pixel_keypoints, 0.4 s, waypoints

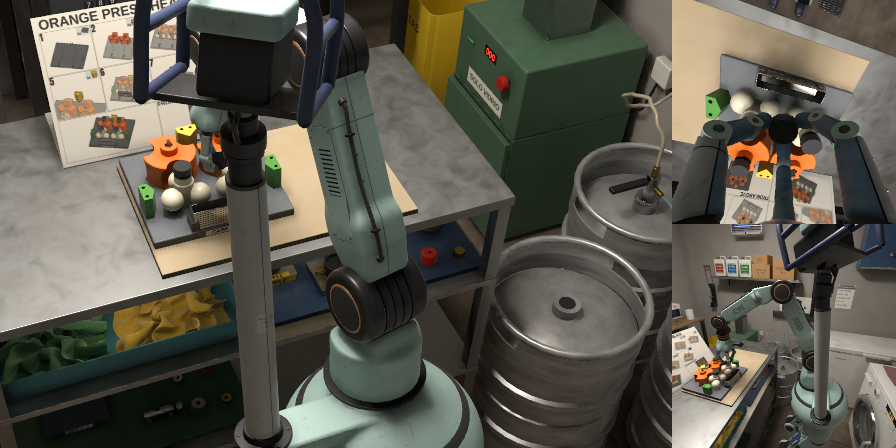R -216 -121 1987, -4 73 68, -99 7 -14, 30, tips 0 -24 146, 20 11 146, -19 11 146. Base. Camera 1444, 4 -73 -69

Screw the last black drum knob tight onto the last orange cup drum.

R361304513371374516357387510t500509497i487493494m512493494 B500500500
